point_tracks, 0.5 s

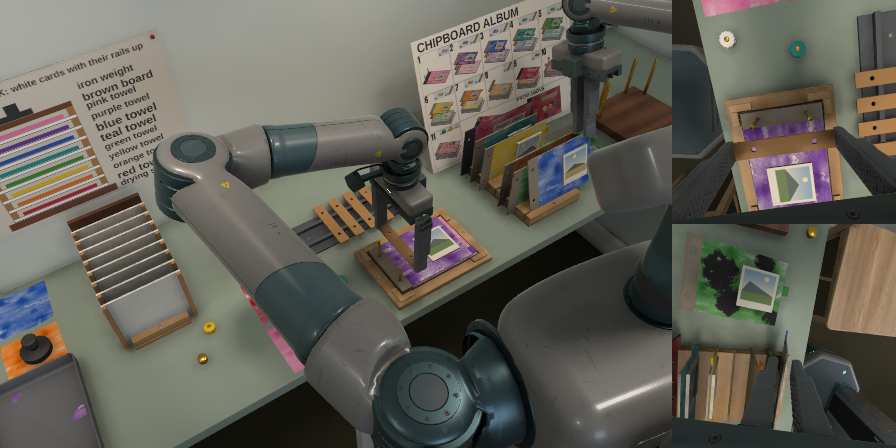R 504 -196 1249, 20 82 53, 47 39 -79, 16. L 121 36 1166, 7 68 73, -50 -61 62, 119. Camera 966, -7 -68 -73
0: (584.2, 69.8, 1.185)
1: (576.1, 124.1, 1.263)
2: (590.2, 128.8, 1.234)
10: (399.2, 196.8, 1.079)
11: (378.8, 219.6, 1.209)
12: (420.7, 265.7, 1.123)

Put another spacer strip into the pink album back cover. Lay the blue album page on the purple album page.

0: (584.4, 77.8, 1.194)
1: (579.4, 132.3, 1.265)
2: (587.2, 135.0, 1.249)
10: (399.1, 196.8, 1.079)
11: (379.6, 220.5, 1.207)
12: (419.6, 264.6, 1.125)
